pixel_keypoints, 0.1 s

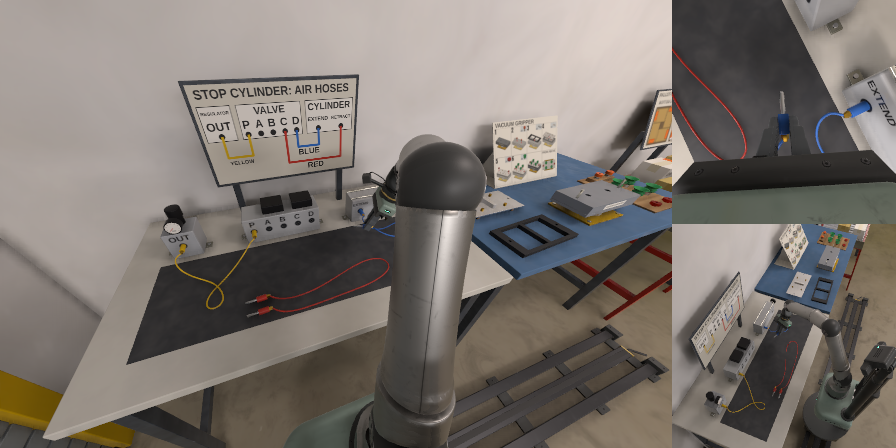R 105 2 742, -42 69 59, 6 -63 77, 13. Base. Head -18 39. Camera 1398, 0 -78 -63

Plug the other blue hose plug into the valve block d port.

R539464474519505498520500483 B500500500 E500500
